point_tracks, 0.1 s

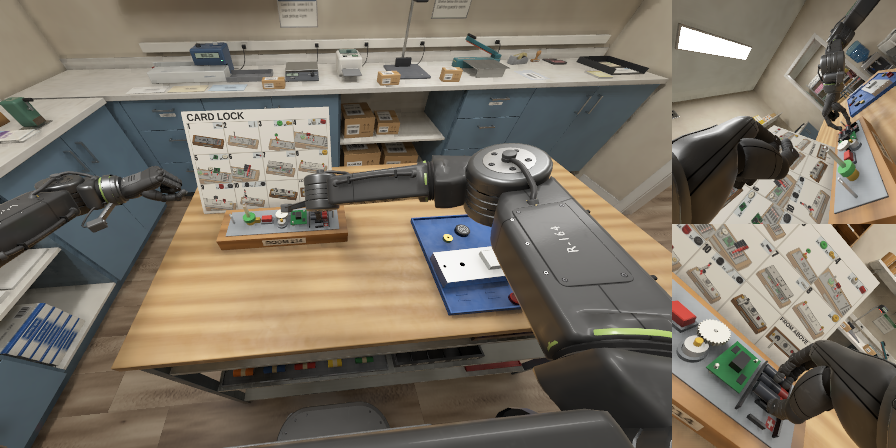R -50 -34 656, 0 59 81, -9 -80 59, 19, tips 12 23 105, 20 55 106, 6 56 105, -8 34 53, -18 33 47. L -365 -73 570, 59 23 77, -67 68 31, 0, tips 29 -54 85, 17 -35 54, 4 -34 54, -8 -32 49, -19 -32 46. Base. Head -5 48. Camera 548, 0 -67 -75
0: (314.3, 179.3, 0.559)
1: (317.5, 216.6, 0.644)
2: (316.9, 205.7, 0.667)
3: (0.012, 0.023, 0.105)
4: (0.020, 0.055, 0.106)
5: (0.006, 0.056, 0.105)
6: (-0.008, 0.034, 0.053)
7: (-0.018, 0.033, 0.047)
10: (121.6, 173.8, 0.478)
11: (183.5, 196.1, 0.574)
12: (187.3, 190.2, 0.567)
13: (0.029, -0.054, 0.085)
14: (0.017, -0.035, 0.054)
15: (0.004, -0.034, 0.054)
16: (-0.008, -0.032, 0.049)
17: (-0.019, -0.032, 0.046)
base: (0.000, 0.000, 0.000)
head: (-0.086, 0.838)

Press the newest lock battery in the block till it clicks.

0: (314.6, 177.4, 0.559)
1: (317.7, 215.7, 0.642)
2: (317.1, 205.1, 0.666)
5: (0.005, 0.056, 0.105)
6: (-0.009, 0.034, 0.055)
7: (-0.018, 0.033, 0.048)
10: (121.6, 173.8, 0.477)
11: (183.4, 196.1, 0.573)
12: (187.3, 190.3, 0.567)
13: (0.029, -0.055, 0.085)
14: (0.017, -0.035, 0.053)
16: (-0.008, -0.032, 0.050)
17: (-0.018, -0.031, 0.046)
